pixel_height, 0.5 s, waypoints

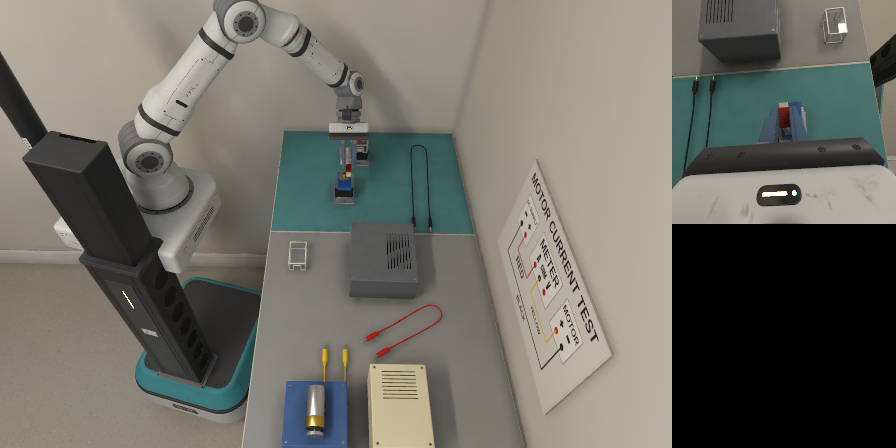R 48 915 980, 1 81 -59, -100 1 -1, 15. Base. Camera 1045, 1 77 64, 100 -1 0

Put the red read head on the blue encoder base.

R343165117500502501485 B500500500
